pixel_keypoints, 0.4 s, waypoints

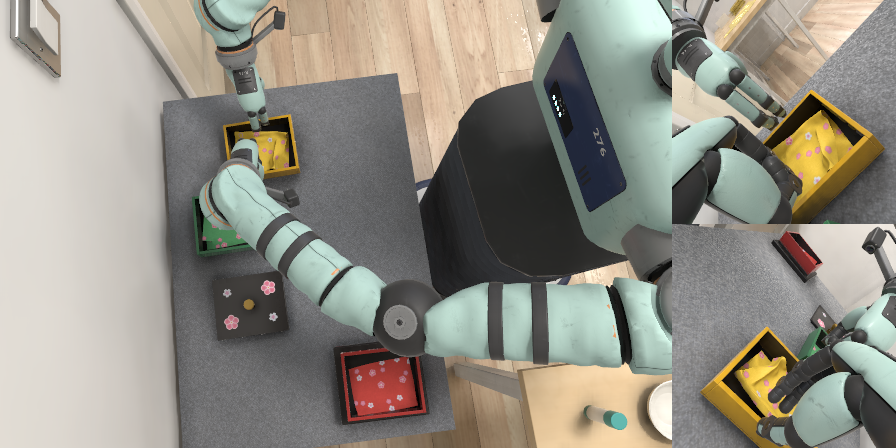R -134 -198 920, 2 21 98, 16 96 -21, 14, tips 13 26 105, 18 52 106, 3 53 106. L -141 -96 900, 2 20 98, 16 97 -20, 0, tips 22 -39 69, 14 -42 105, 5 -37 67. Base. Camera 918, -2 -21 -98

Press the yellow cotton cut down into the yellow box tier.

R408287500420324499423346500t500501500i501500500m500498500 L409382500t498502499i500501500m500501497 B500500500
